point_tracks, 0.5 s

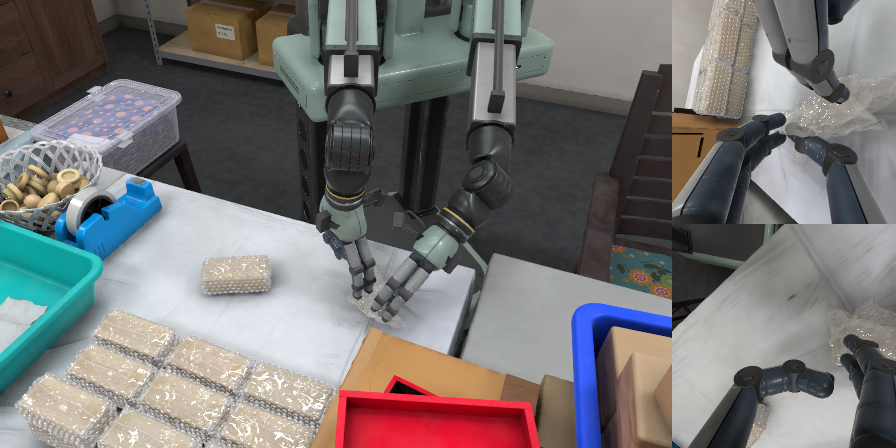R 3 62 942, -7 69 73, 58 62 -53, 28, tips 0 26 100, 12 72 145, -12 71 146. L 77 129 855, -64 77 4, 19 10 98, 0, tips 0 10 147, 12 -6 147, -12 -4 148. Camera 692, -1 -76 -65
0: (342.0, 210.0, 0.855)
1: (328.5, 250.3, 0.955)
2: (345.0, 268.8, 0.929)
3: (0.000, 0.026, 0.100)
4: (0.012, 0.072, 0.145)
5: (-0.012, 0.071, 0.146)
10: (434.7, 246.6, 0.850)
11: (385.4, 305.9, 0.865)
12: (384.0, 306.4, 0.845)
13: (0.000, 0.010, 0.147)
14: (0.012, -0.006, 0.147)
15: (-0.012, -0.004, 0.148)

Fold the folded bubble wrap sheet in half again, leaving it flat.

0: (343.3, 214.6, 0.857)
1: (328.7, 252.7, 0.958)
2: (344.2, 270.9, 0.935)
4: (0.012, 0.069, 0.147)
5: (-0.012, 0.069, 0.147)
10: (433.5, 248.0, 0.848)
11: (383.7, 307.0, 0.864)
12: (382.3, 307.7, 0.844)
13: (0.000, -0.005, 0.140)
14: (0.012, 0.003, 0.143)
15: (-0.012, 0.008, 0.142)
